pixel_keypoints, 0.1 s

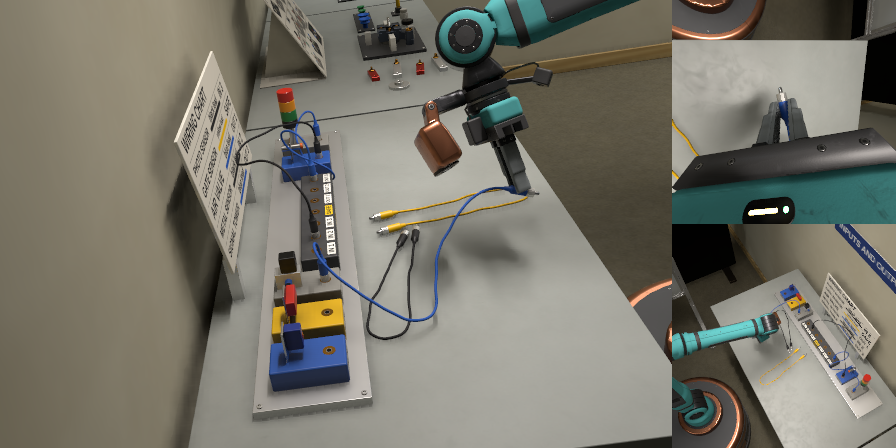R 269 -59 1014, 36 93 6, 8 3 -100, 12. Camera 627, -14 -85 -50

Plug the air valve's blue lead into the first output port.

R645292542659408524663405536
